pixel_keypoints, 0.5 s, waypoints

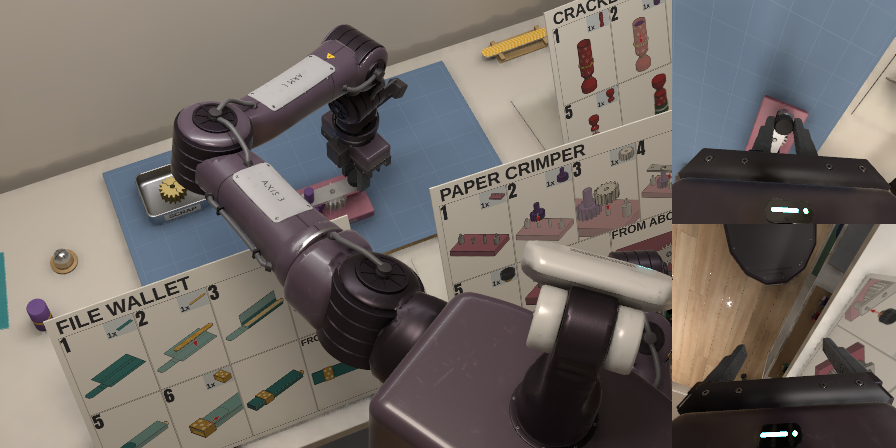R 373 176 1563, 2 52 85, -79 -51 33, 110. L 31 -76 1764, 2 52 85, 63 65 -41, 27. Base. Camera 2345, -2 -52 -85

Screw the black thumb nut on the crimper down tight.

R781627500805725500725649500 L517358500519451496518402504 B500500500
